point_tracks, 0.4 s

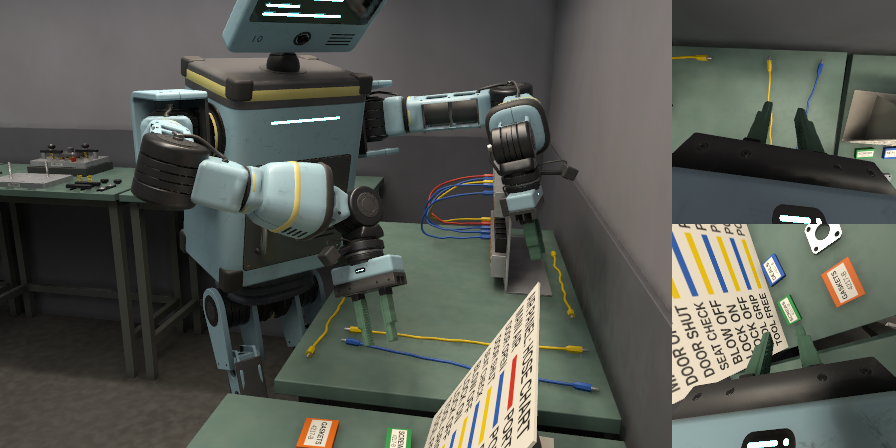R 70 179 989, 17 96 -20, -84 25 48, 32. L 380 50 1170, 26 95 16, -42 26 -87, 32. Base. Camera 577, -1 -97 -26
0: (364.9, 261.8, 1.013)
1: (393.1, 332.5, 0.976)
2: (364.6, 338.0, 1.001)
10: (522.5, 188.3, 1.151)
11: (534.2, 253.6, 1.148)
12: (538.0, 245.4, 1.193)
base: (0.000, 0.000, 0.000)

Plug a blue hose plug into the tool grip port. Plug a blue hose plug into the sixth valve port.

0: (377.6, 252.0, 1.117)
1: (374.3, 320.1, 1.080)
2: (358.9, 316.6, 1.126)
10: (551.2, 242.8, 1.090)
11: (567.6, 311.4, 1.083)
12: (569.6, 300.4, 1.129)
